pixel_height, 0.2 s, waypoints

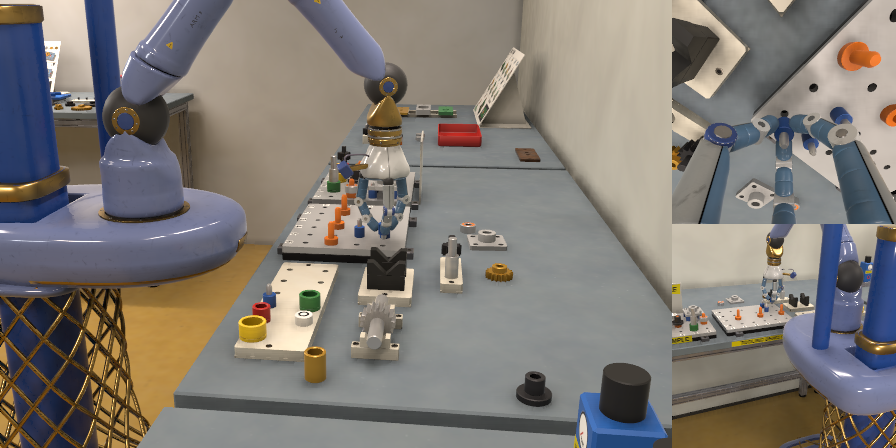R 84 392 1249, 0 100 1, -12 -1 99, 14, tips 0 -15 146, 13 7 147, -14 8 146. Base. Camera 446, 0 30 95, 100 1 0

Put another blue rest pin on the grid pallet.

R383225049500499500486t500510495i485491491m514492492 B500500500
